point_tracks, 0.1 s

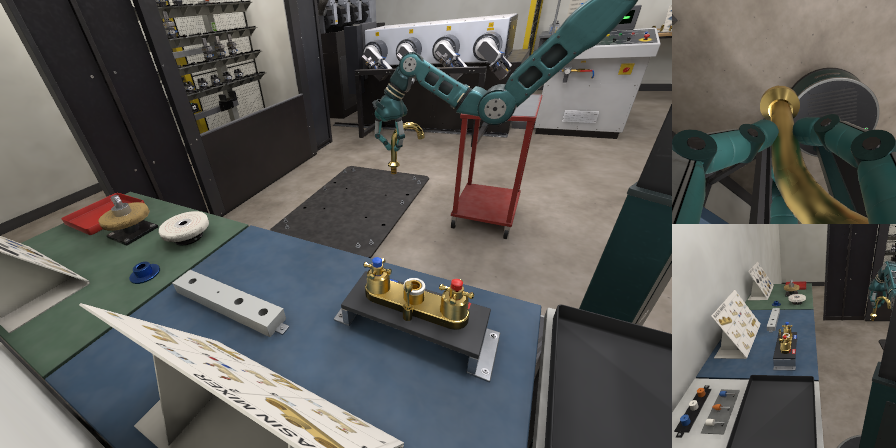R 190 -259 1081, 17 84 52, 98 -9 -17, 14, tips 0 -14 152, 14 8 152, -14 8 152. Base. Camera 568, -10 -84 -54
0: (389.7, 107.5, 1.019)
1: (387.5, 145.2, 1.084)
2: (397.9, 143.9, 1.078)
3: (0.000, -0.014, 0.152)
4: (0.014, 0.008, 0.152)
5: (-0.014, 0.008, 0.152)
base: (0.000, 0.000, 0.000)

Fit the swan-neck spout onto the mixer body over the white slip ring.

0: (380.6, 110.1, 0.979)
1: (381.1, 148.9, 1.043)
2: (387.4, 147.9, 1.041)
3: (0.000, 0.001, 0.144)
4: (-0.006, -0.003, 0.139)
5: (0.007, -0.003, 0.139)
